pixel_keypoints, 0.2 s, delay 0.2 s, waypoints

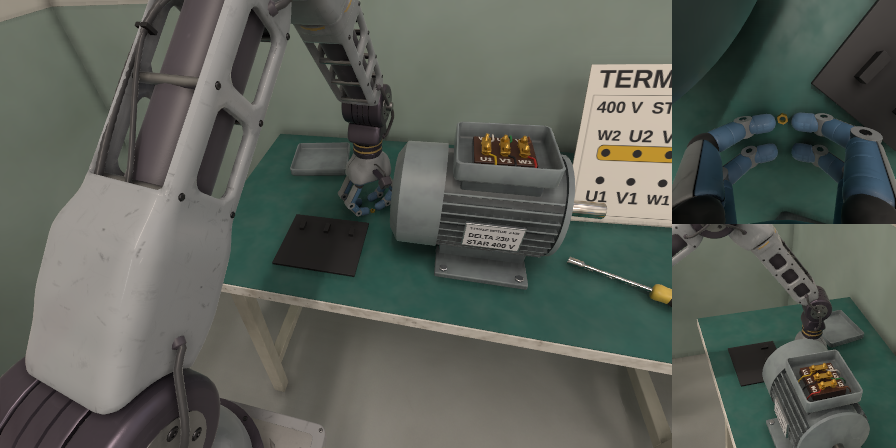R 76 -39 823, 7 73 68, -92 32 -24, 15, tips 18 -16 131, 18 16 131, -18 16 130, -18 -15 131. Base. Camera 535, -7 -73 -68

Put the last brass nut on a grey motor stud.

R531411503537472501527478504t501505499i500495500m500496500r500504499 B500500500
